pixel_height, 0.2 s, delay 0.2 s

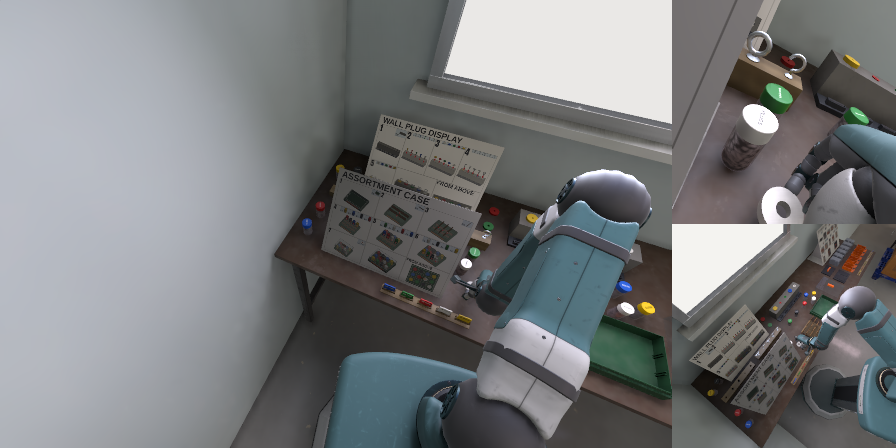R 425 890 381, -11 99 12, 73 0 68, 19, tips 17 23 107, 17 69 108, 7 44 66. Base. Camera 910, 0 82 58, 100 0 0

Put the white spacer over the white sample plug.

R471286030500500500497t499501499i500497499m500500500 B500500500
